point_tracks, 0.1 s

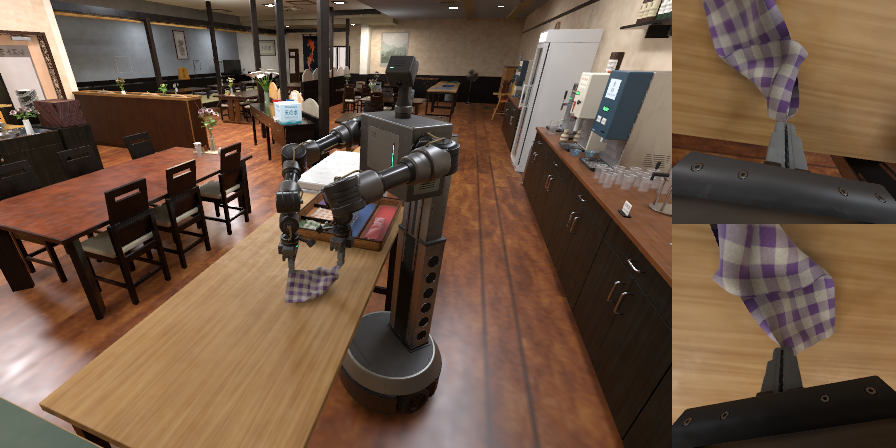R -174 178 1315, -1 89 45, -2 45 -89, 2. L 20 145 1302, -1 89 45, 40 -41 82, 2. Base. Camera 841, 0 -89 -45
0: (289.3, 241.9, 1.261)
1: (291.2, 266.8, 1.324)
2: (290.4, 270.0, 1.305)
10: (340.6, 233.2, 1.247)
11: (341.3, 258.9, 1.311)
12: (339.1, 261.8, 1.293)
base: (0.000, 0.000, 0.000)

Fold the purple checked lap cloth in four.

0: (288.5, 235.9, 1.259)
1: (290.7, 261.1, 1.323)
2: (289.7, 264.0, 1.305)
10: (341.0, 230.1, 1.240)
11: (341.9, 255.9, 1.305)
12: (339.3, 259.1, 1.284)
